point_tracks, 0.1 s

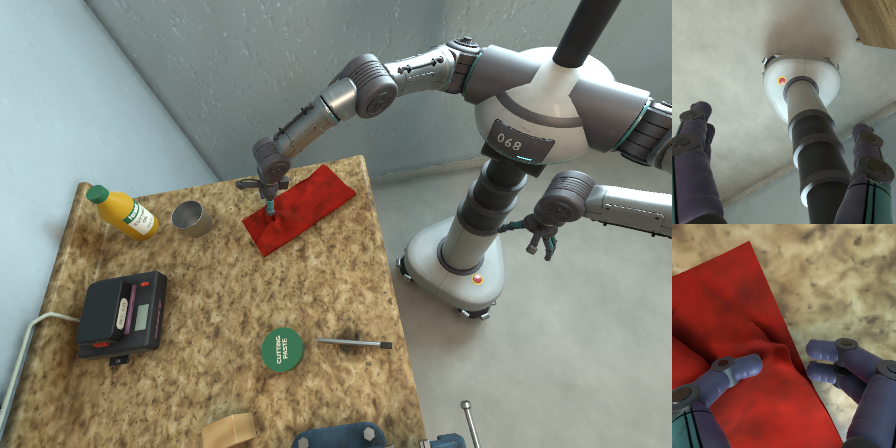R -165 -47 781, -23 47 85, -26 -87 41, 24, tips 0 -18 84, 8 17 85, -8 17 85. L 386 36 666, 12 46 88, -79 -49 37, 83, tips 0 50 96, 8 -49 97, -8 -49 97. Camera 1569, -12 -46 -88
0: (269.0, 173.1, 0.679)
1: (267.7, 211.3, 0.772)
2: (264.5, 195.6, 0.790)
3: (0.000, -0.018, 0.084)
4: (0.008, 0.017, 0.085)
5: (-0.008, 0.017, 0.085)
10: (551.0, 211.7, 0.561)
11: (499.4, 228.2, 0.685)
12: (550.1, 254.1, 0.647)
13: (0.000, 0.050, 0.096)
14: (0.008, -0.049, 0.097)
15: (-0.008, -0.049, 0.097)

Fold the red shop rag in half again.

0: (267.7, 168.0, 0.667)
1: (264.7, 210.2, 0.753)
2: (259.0, 194.9, 0.772)
3: (0.000, -0.019, 0.084)
4: (0.008, 0.018, 0.085)
5: (-0.008, 0.018, 0.085)
10: (551.1, 211.7, 0.561)
11: (499.4, 228.2, 0.685)
12: (550.2, 254.1, 0.647)
